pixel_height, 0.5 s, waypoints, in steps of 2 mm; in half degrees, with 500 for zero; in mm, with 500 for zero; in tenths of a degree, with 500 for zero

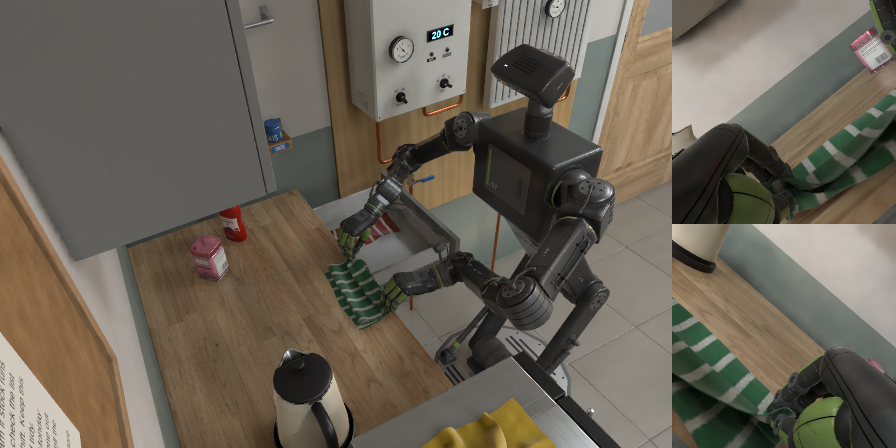R -51 1043 1151, -32 91 -27, -70 -42 -58, 0, tips 16 47 122, 22 55 126, 3 52 124, -12 49 122, -28 51 109. L 44 1062 974, -63 77 -14, 75 64 16, 0, tips 16 -46 122, 21 -58 126, 4 -54 124, -13 -51 122, -27 -53 110. Base. Camera 2002, -6 62 78, 100 9 0

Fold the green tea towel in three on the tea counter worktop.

R351254479499500501500t503520490i497484493m501495498r500501500l500500500 L386300471500500500515t499515503i500496499m500492501r500490500l500489500 B501500500
